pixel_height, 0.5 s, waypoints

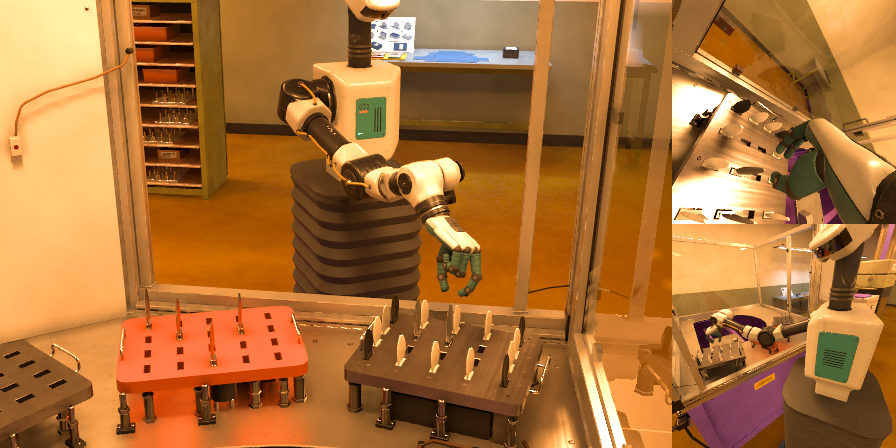R 230 660 1423, -13 96 -26, 79 -6 -61, 27, tips 15 26 124, 24 67 125, 7 67 125, -10 40 64, -22 39 59. Base. Camera 879, 0 35 94, 100 0 0

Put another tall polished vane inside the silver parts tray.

R455286219500500500501t500500500i500499500m500501500r500501502l501499501 B507492473
